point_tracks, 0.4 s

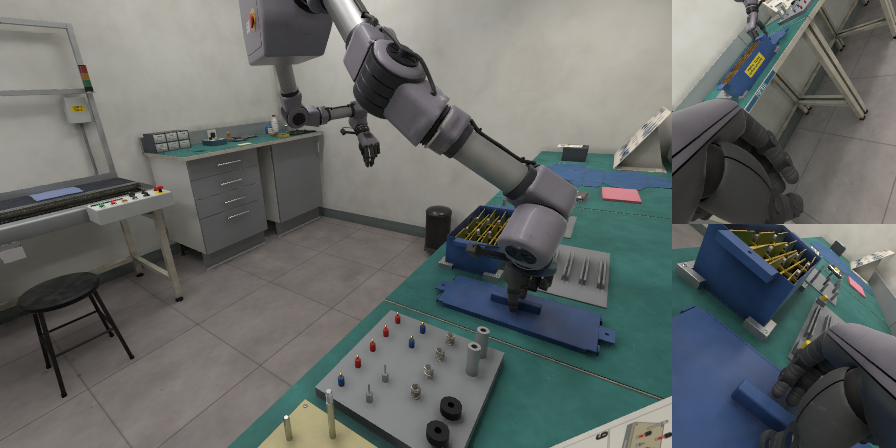R 355 148 663, 11 90 43, 55 -41 72, 30, tips 15 25 124, 22 69 126, 5 70 125, -11 40 66, -27 38 59. L 140 -265 1474, 14 95 29, -28 -25 93, 8, tips 15 -35 124, 21 -58 125, 5 -58 125, -11 -40 66, -27 -38 59. Base. Camera 427, -6 -93 -36
0: (522.1, 244.9, 0.611)
1: (512.0, 305.0, 0.645)
2: (516.2, 290.5, 0.681)
3: (0.015, 0.025, 0.124)
4: (0.022, 0.069, 0.126)
5: (0.005, 0.070, 0.125)
6: (-0.011, 0.040, 0.066)
7: (-0.027, 0.038, 0.059)
10: (363.8, 134.9, 1.439)
11: (365.7, 162.5, 1.487)
12: (368.0, 163.0, 1.461)
13: (0.015, -0.035, 0.124)
14: (0.021, -0.058, 0.125)
15: (0.005, -0.058, 0.125)
16: (-0.011, -0.040, 0.066)
17: (-0.027, -0.038, 0.059)
base: (0.000, 0.000, 0.000)

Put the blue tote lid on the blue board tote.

0: (522.1, 244.9, 0.611)
1: (512.6, 303.0, 0.649)
2: (515.7, 292.3, 0.676)
3: (0.015, 0.030, 0.124)
4: (0.021, 0.059, 0.126)
5: (0.005, 0.061, 0.125)
13: (0.015, -0.036, 0.124)
14: (0.021, -0.059, 0.125)
17: (-0.028, -0.038, 0.059)
